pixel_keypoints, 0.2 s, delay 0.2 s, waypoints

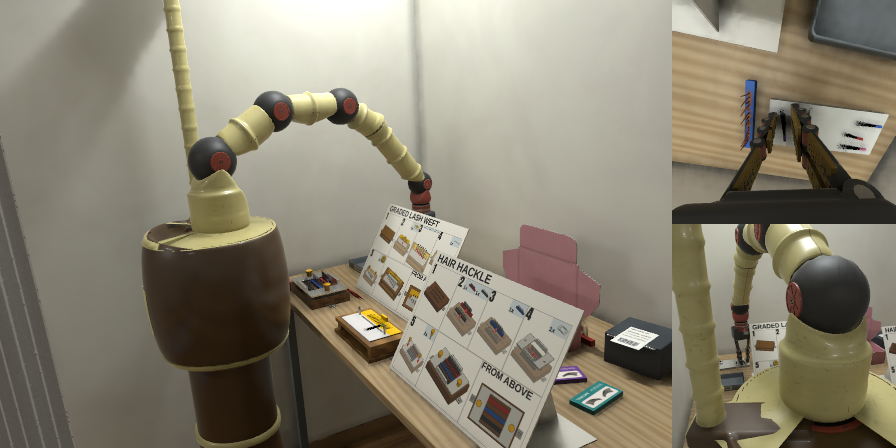R 312 126 1923, 8 96 25, -60 -15 78, 23. Base. Camera 662, -9 -96 -25

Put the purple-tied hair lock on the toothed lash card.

R584503500588552505584550496 B500501500
